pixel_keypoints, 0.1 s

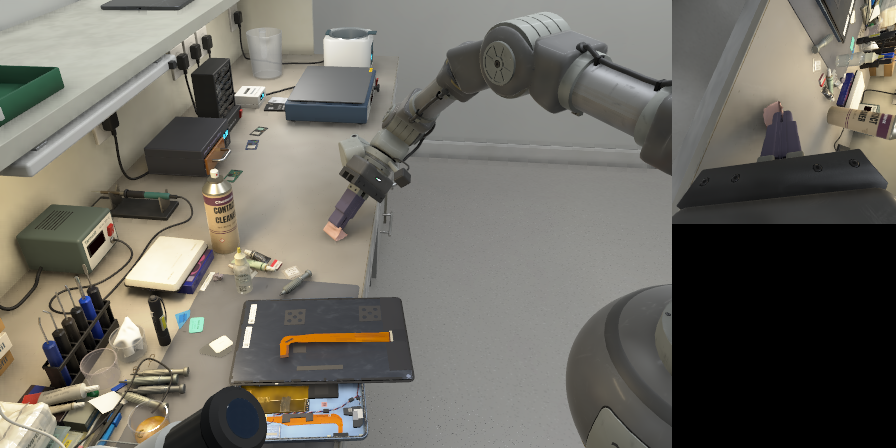R 5 -7 1030, -57 82 5, -58 -36 -73, 2. Camera 1348, -1 -83 -56

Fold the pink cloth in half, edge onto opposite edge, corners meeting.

R537422507509502511498493503
